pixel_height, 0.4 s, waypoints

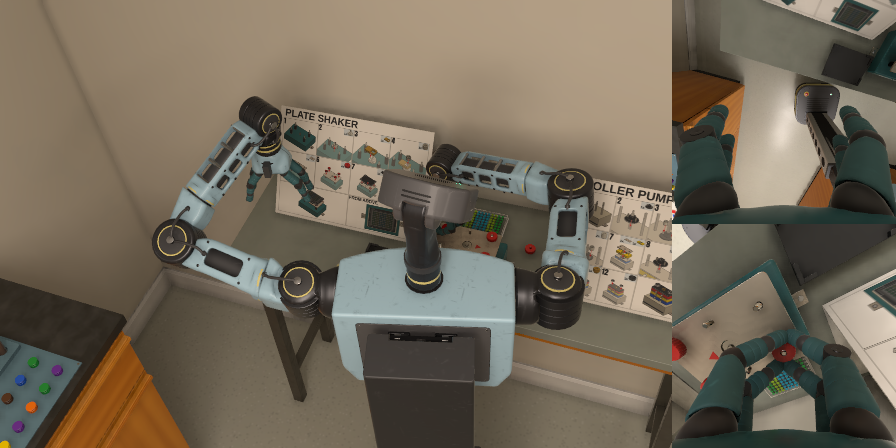R 85 1536 1318, 0 100 0, -65 0 76, 0, tips 19 -3 128, 19 8 132, -19 5 130, -19 -6 130. L -288 1294 1255, 0 100 0, 99 0 -13, 112, tips 19 66 131, 19 -66 131, -19 -66 131, -19 66 131. Base. Camera 1638, -9 75 66, 99 12 0

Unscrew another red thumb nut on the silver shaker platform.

R446225103500598500511t499489503i500506500m500508501r500492501 L278190344500500500500 B500500500
